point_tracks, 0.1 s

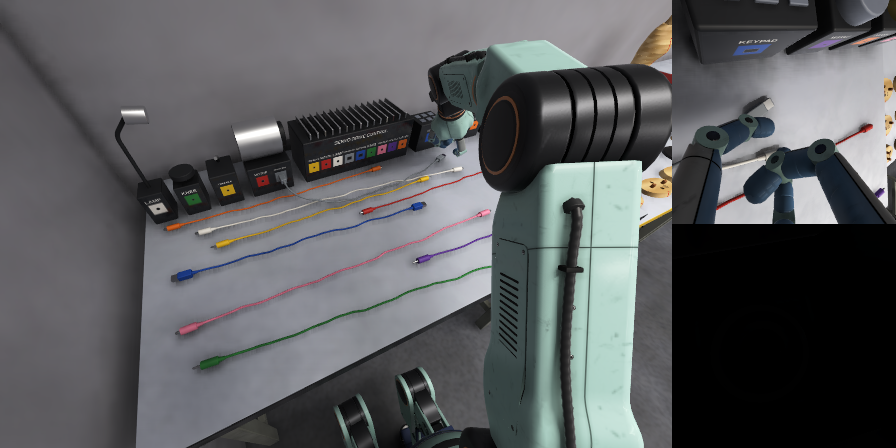R 326 -226 736, 39 24 89, 91 4 -41, 27, tips 0 -19 145, -19 -11 98, -21 12 146. Base. Camera 466, 0 -67 -75
0: (450.7, 117.4, 0.630)
1: (441.5, 143.5, 0.746)
2: (459.8, 142.0, 0.727)
3: (0.000, -0.019, 0.145)
4: (-0.019, -0.011, 0.098)
5: (-0.021, 0.012, 0.146)
base: (0.000, 0.000, 0.000)

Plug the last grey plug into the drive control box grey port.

0: (445.0, 119.2, 0.646)
1: (437.3, 144.7, 0.762)
2: (455.0, 143.2, 0.743)
4: (-0.018, -0.010, 0.096)
